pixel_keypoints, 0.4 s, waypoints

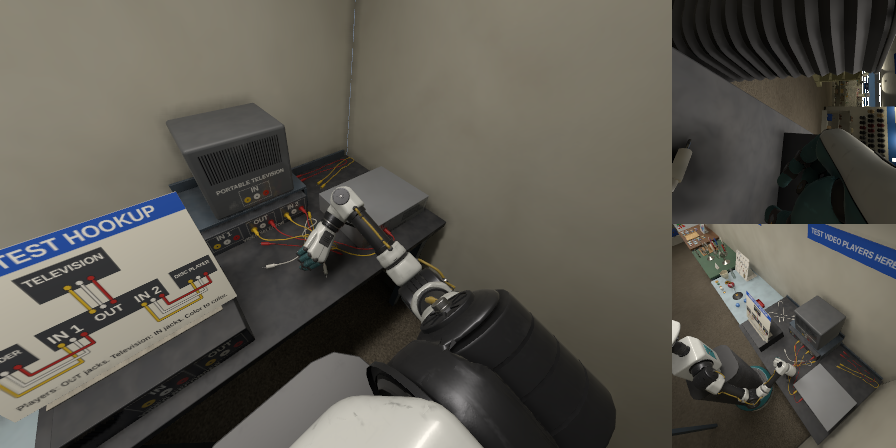R -99 115 690, -68 47 56, -6 73 -69, 11, tips 15 29 124, 15 65 126, 7 43 74, -10 41 66, -21 39 60. Base. Head -38 45. Camera 668, 2 -69 -72

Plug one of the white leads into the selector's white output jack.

R493530502468549497466558506t500500500i500500500m500500499r500500500l500500500 B524437621
